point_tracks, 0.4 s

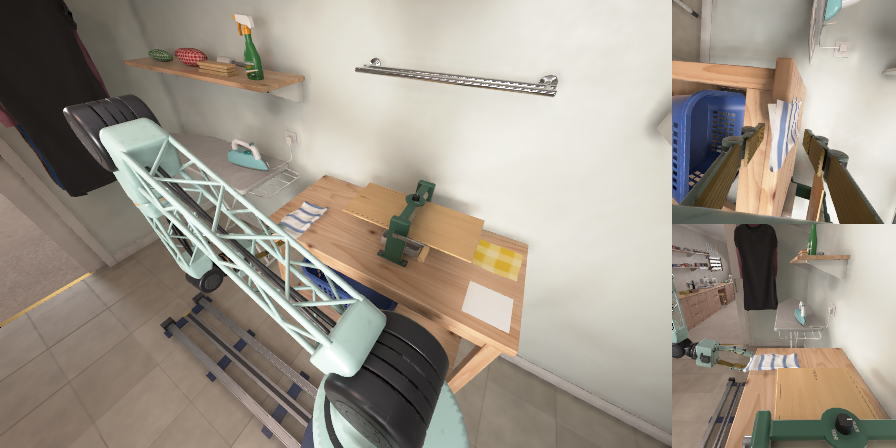R -243 51 1055, 55 -35 76, 13 -86 -50, 76. Camera 749, 0 -75 -67
0: (256.7, 246.8, 0.964)
1: (278.4, 244.0, 1.079)
2: (278.8, 225.4, 1.031)

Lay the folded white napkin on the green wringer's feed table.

0: (256.5, 246.8, 0.964)
1: (278.3, 239.1, 1.066)
2: (278.5, 230.5, 1.044)
